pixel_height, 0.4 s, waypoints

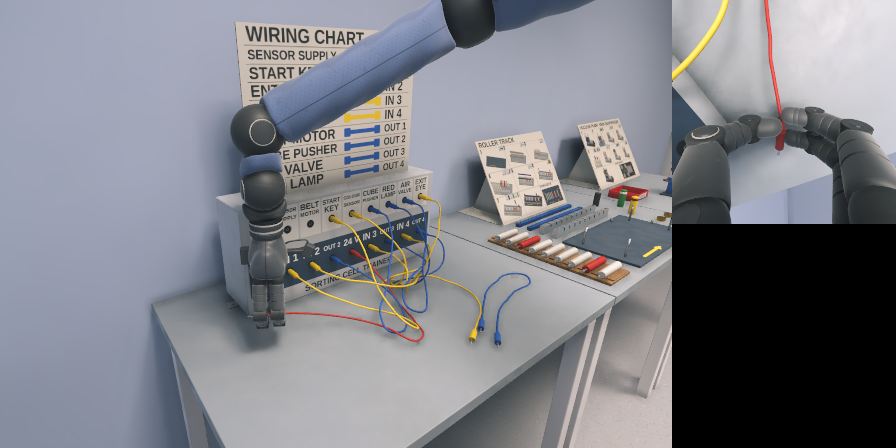R -128 448 663, -1 100 1, 8 1 -100, 0, tips 0 -14 158, 15 6 160, -15 11 160. Base. Camera 493, 0 36 93, 100 1 0

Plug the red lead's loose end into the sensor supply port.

R292278115500551502500t500502499i500498499m500497499 B500500500
